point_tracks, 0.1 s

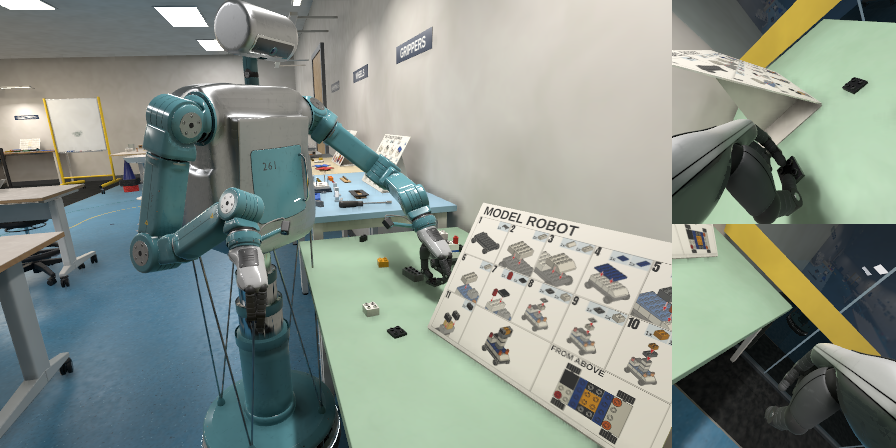R -141 179 712, 4 96 26, 22 25 -94, 15, tips 15 26 124, 15 68 125, 7 44 74. L 253 147 973, 5 96 27, -50 -21 84, 8, tips 17 -30 107, 18 -61 109, 6 -44 64. Base. Camera 458, -4 -96 -27
0: (252.5, 258.9, 0.681)
1: (258.7, 315.1, 0.729)
2: (259.2, 324.1, 0.696)
3: (0.015, 0.026, 0.124)
4: (0.015, 0.068, 0.125)
5: (0.007, 0.044, 0.074)
10: (435.5, 235.8, 0.941)
11: (430.6, 279.0, 0.984)
12: (438.4, 282.7, 0.961)
13: (0.017, -0.030, 0.107)
14: (0.018, -0.061, 0.109)
15: (0.006, -0.044, 0.064)
base: (0.000, 0.000, 0.000)

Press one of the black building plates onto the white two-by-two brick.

0: (252.5, 258.8, 0.681)
1: (258.7, 315.1, 0.728)
2: (259.3, 324.0, 0.696)
10: (436.5, 217.4, 0.942)
11: (432.2, 262.0, 0.982)
12: (438.7, 264.0, 0.967)
13: (0.017, -0.035, 0.104)
14: (0.019, -0.054, 0.105)
15: (0.006, -0.045, 0.063)
